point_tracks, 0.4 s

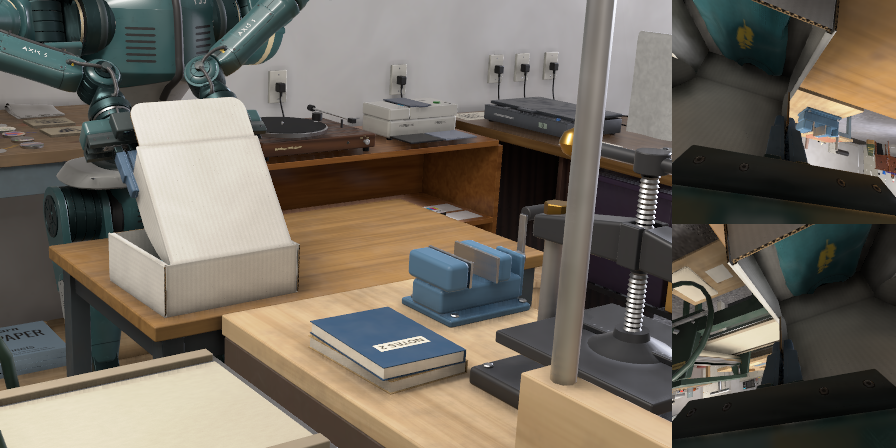R -303 -55 1617, 38 82 -43, 87 -16 46, 2. L -139 -79 1726, 41 82 -40, 78 -9 62, 2. Base. Camera 561, 4 -96 -27
0: (113.8, 125.1, 1.668)
1: (129.3, 187.8, 1.612)
2: (143.4, 185.6, 1.622)
10: (222.9, 117.1, 1.774)
11: (255.5, 174.2, 1.733)
12: (244.0, 175.0, 1.719)
base: (0.000, 0.000, 0.000)

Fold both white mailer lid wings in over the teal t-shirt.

0: (109.0, 143.4, 1.691)
1: (125.8, 199.7, 1.624)
2: (140.7, 197.3, 1.635)
10: (216.7, 132.7, 1.800)
11: (251.3, 183.4, 1.747)
12: (238.9, 184.2, 1.733)
